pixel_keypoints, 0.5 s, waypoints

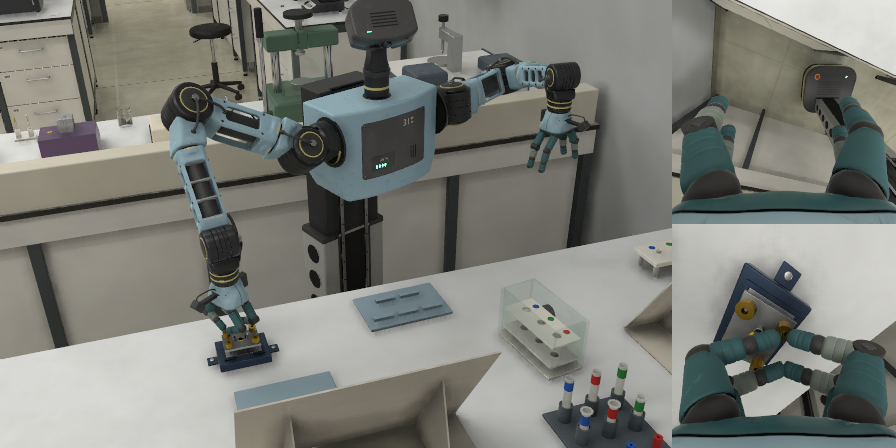R -221 229 1557, 5 86 51, -77 -29 57, 5, tips 19 -11 109, 19 10 109, -19 5 108, -19 -6 108. L 566 -170 1883, 4 88 48, -81 31 -50, 112, tips 19 66 131, 19 -66 131, -19 -66 131, -19 66 131. Base. Camera 988, -4 -88 -48

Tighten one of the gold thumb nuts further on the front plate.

R390590499400660500395655498t500509493i500487489m500489490r500511491 L719336500698412500731391500 B500500500
